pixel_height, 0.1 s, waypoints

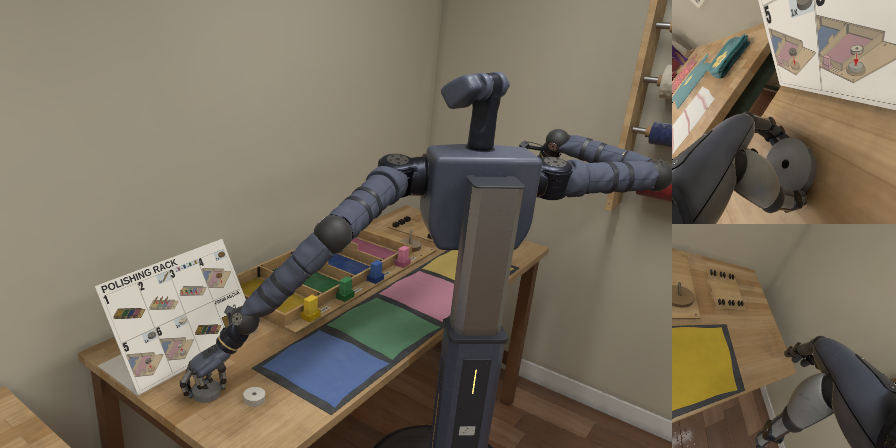R 712 652 2003, 0 100 0, -6 0 100, 96, tips 15 -12 123, 21 106 124, 4 106 125, -13 107 122, -28 104 102. L -303 996 1282, 0 100 0, 94 0 35, 66, tips 15 -5 124, 24 -86 125, 6 -86 125, -10 -42 57, -22 -42 51. Base. Camera 1009, 1 38 93, 100 -4 0

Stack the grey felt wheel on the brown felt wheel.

R531186358t500500500 L208370062501500501486t501478499i499512500m500510499r500499499l501500500 B500500501
